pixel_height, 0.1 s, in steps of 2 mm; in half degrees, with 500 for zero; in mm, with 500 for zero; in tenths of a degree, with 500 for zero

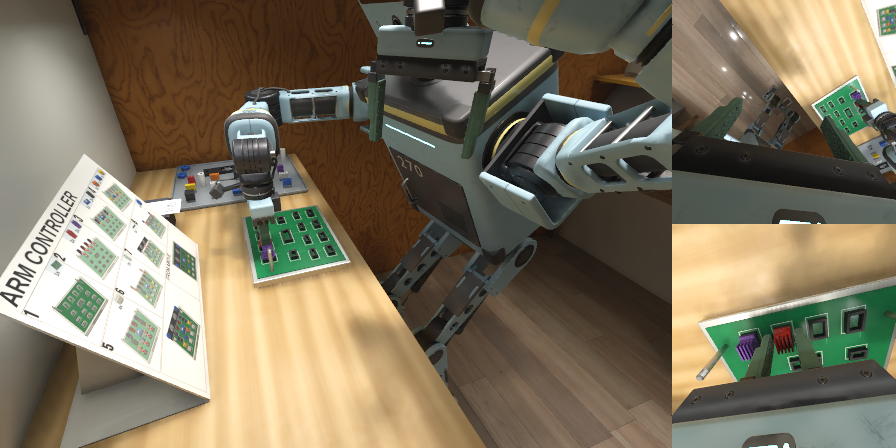R -169 450 632, 0 100 0, -33 0 94, 31. L 105 133 405, 0 100 0, -85 0 53, 110. Base. Camera 1293, 0 54 84, 100 0 0

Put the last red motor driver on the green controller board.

R263237424 L418137580 B500500500
